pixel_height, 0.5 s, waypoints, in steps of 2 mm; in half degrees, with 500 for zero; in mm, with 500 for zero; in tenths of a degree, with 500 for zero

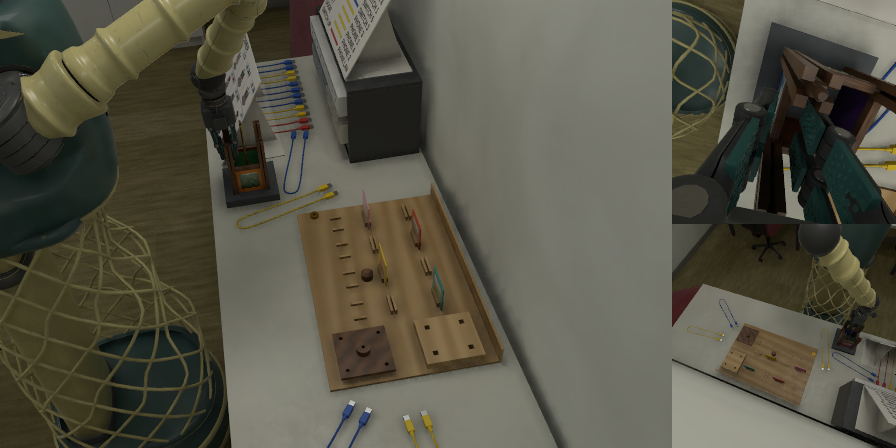R -343 1095 1439, 5 100 1, 98 -6 19, 22. Base. Camera 2068, -3 70 72, 100 5 0

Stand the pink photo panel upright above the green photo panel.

R224099566500500500518 B500500500
